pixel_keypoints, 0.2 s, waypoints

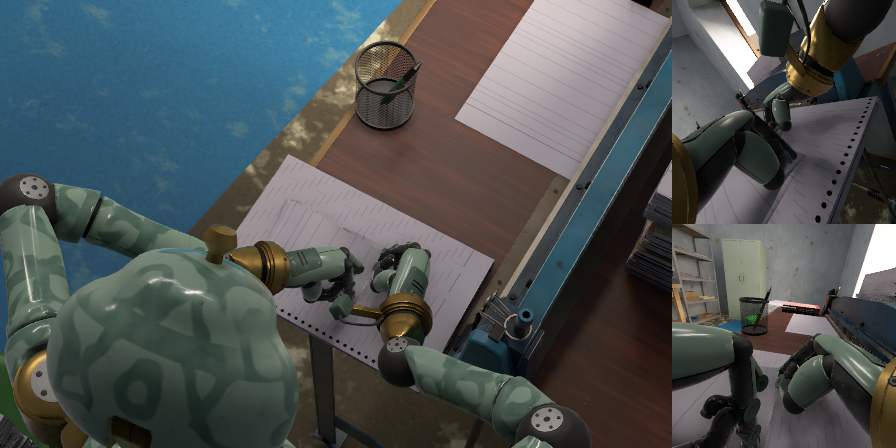R 59 40 1391, -40 -19 89, 66 -74 14, 0, tips 18 37 68, 16 34 102, 5 36 62. L 17 85 1367, 42 46 78, -82 56 11, 0, tips 18 -37 68, 15 -36 103, 5 -37 63. Camera 1309, -1 -42 -91

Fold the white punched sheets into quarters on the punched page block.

R591580500540557501551540501t500501500i498506502m500500500 L470538504505609504518595504t500500500i501506498m500500500
